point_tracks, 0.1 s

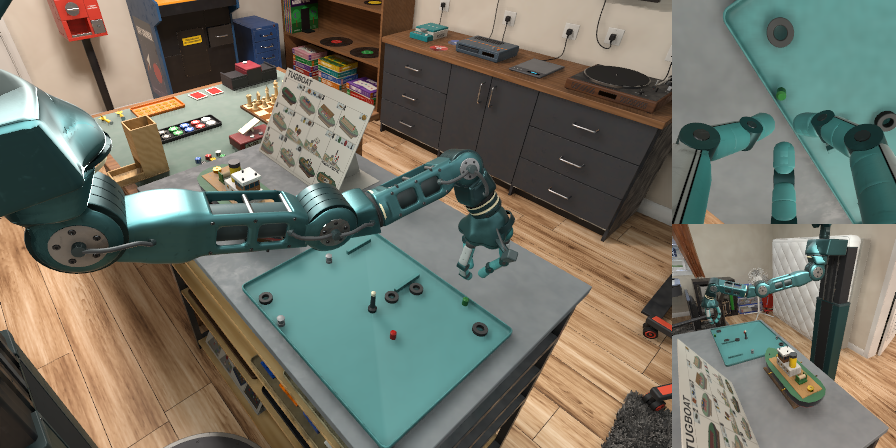R 288 94 885, 0 78 63, -94 -21 26, 19, tips 0 -18 153, 15 9 153, -15 9 153. Base. Camera 1586, 0 -78 -63
0: (485.5, 223.2, 0.810)
1: (482.4, 270.3, 0.880)
2: (463.3, 265.9, 0.890)
3: (0.000, -0.018, 0.153)
4: (0.015, 0.009, 0.153)
5: (-0.015, 0.009, 0.153)
base: (0.000, 0.000, 0.000)

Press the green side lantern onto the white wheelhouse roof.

0: (483.0, 232.0, 0.824)
1: (480.1, 277.7, 0.894)
2: (461.5, 273.3, 0.904)
3: (0.000, -0.017, 0.153)
